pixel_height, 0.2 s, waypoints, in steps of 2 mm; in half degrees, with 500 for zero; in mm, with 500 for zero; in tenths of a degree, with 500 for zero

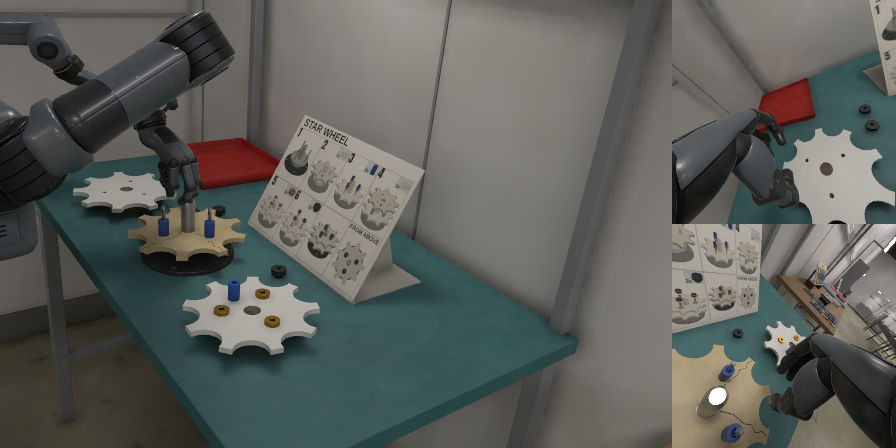R -269 503 1203, 0 100 -1, 79 -1 -61, 30, tips 17 24 123, 26 70 124, 6 70 124, -13 40 66. L -519 472 1533, 12 99 -7, -53 1 -85, 21, tips 17 -20 108, 26 -72 109, 6 -44 75, -13 -41 67. Base. Camera 1539, 4 41 91, 100 -9 0

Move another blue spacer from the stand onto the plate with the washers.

R165190511501509501501t500500500i500500500m500500500r500500500 L103121534500500500501t500500500i500500500m500500499r500500500 B500500500
